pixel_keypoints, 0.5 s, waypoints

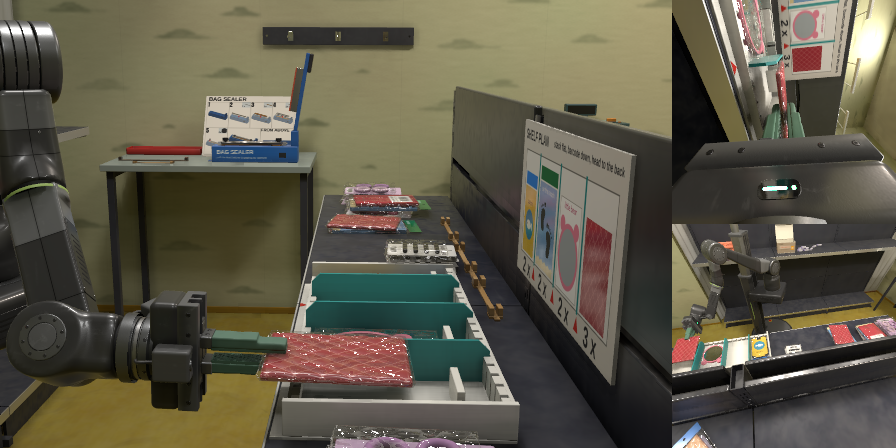R -62 131 743, 100 4 -2, 4 -98 -22, 8. Base. Camera 342, 0 -98 -22

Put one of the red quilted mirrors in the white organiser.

R323706505437744507440712508 B500500500
